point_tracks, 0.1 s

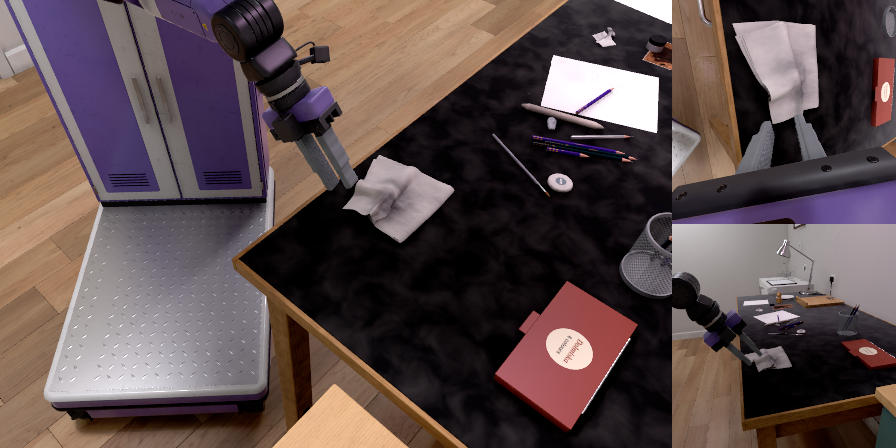R 5 -70 873, 48 76 44, 70 -3 -71, 30. Camera 1436, 1 -64 -77
0: (299.4, 112.9, 0.820)
1: (327.2, 179.4, 0.890)
2: (349.9, 176.7, 0.855)

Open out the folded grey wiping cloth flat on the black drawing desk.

0: (312.7, 113.5, 0.809)
1: (332.8, 179.8, 0.886)
2: (353.3, 180.8, 0.859)
